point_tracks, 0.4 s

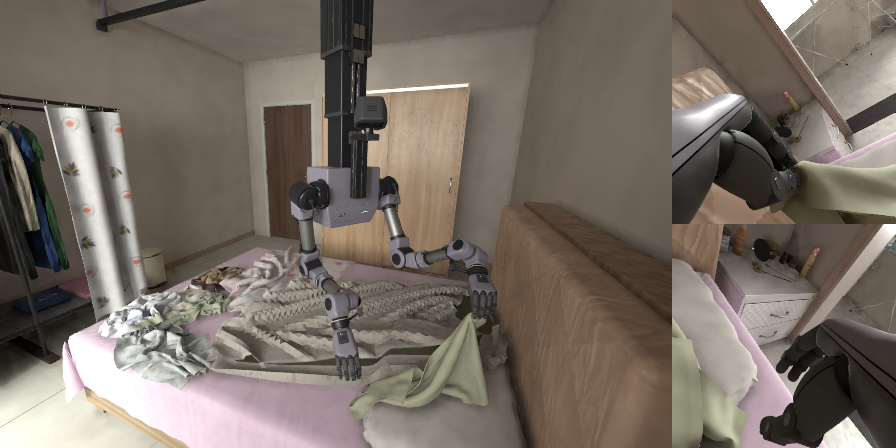R 60 489 947, 14 96 24, 17 21 -96, 49, tips 15 15 125, 23 79 126, 5 79 125, -14 79 122, -35 79 109. L 470 304 939, -8 99 -9, 21 11 97, 0, tips 15 -36 123, 21 -49 125, 5 -46 125, -11 -47 122, -28 -49 109. Base. Camera 1380, 1 -97 -25
0: (348.2, 337.0, 0.918)
1: (350.5, 360.7, 0.980)
2: (355.2, 375.2, 0.914)
3: (0.015, 0.015, 0.125)
4: (0.023, 0.079, 0.126)
5: (0.005, 0.079, 0.125)
6: (-0.014, 0.079, 0.122)
7: (-0.035, 0.079, 0.109)
10: (476.5, 277.6, 0.950)
11: (474.5, 313.1, 0.948)
12: (476.1, 314.4, 0.929)
13: (0.015, -0.036, 0.123)
14: (0.021, -0.049, 0.125)
15: (0.005, -0.046, 0.125)
16: (-0.011, -0.047, 0.122)
17: (-0.028, -0.049, 0.109)
base: (0.000, 0.000, 0.000)

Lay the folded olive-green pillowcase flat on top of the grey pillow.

0: (348.8, 357.3, 0.919)
1: (352.5, 380.2, 0.978)
2: (353.0, 395.5, 0.916)
3: (0.015, 0.017, 0.125)
4: (0.023, 0.076, 0.126)
5: (0.005, 0.077, 0.125)
6: (-0.014, 0.077, 0.122)
7: (-0.035, 0.077, 0.109)
10: (476.6, 277.5, 0.949)
11: (474.5, 313.1, 0.948)
12: (476.2, 314.4, 0.929)
13: (0.019, -0.066, 0.109)
14: (0.018, -0.029, 0.115)
15: (0.005, -0.038, 0.120)
16: (-0.011, -0.048, 0.122)
17: (-0.029, -0.049, 0.110)
